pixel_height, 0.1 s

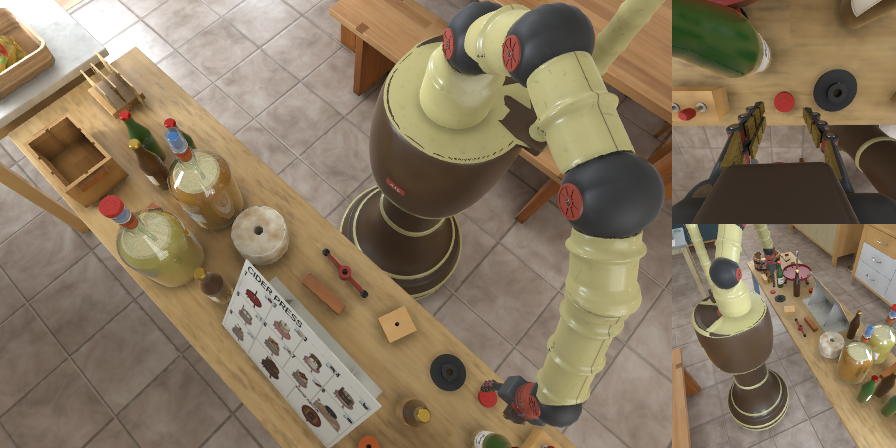R 384 1096 -15, 0 100 0, -74 0 67, 62. Base. Camera 1191, 0 93 36, 100 0 0

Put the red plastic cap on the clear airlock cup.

R498398092500500500500 B500500500
